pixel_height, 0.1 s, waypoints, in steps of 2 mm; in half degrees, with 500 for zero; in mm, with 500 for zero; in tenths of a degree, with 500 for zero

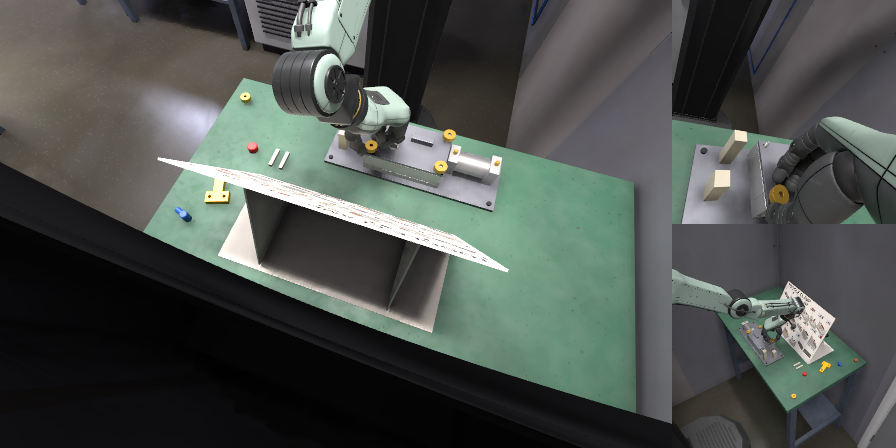R 61 504 393, 3 100 2, 82 -3 57, 23, tips 20 35 148, 30 77 150, 8 78 150, -13 48 80. Base. Camera 1405, -1 92 40, 100 1 0

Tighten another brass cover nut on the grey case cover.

R370142451500501500499t500500500i500499500m500499499r500500500 B499500500
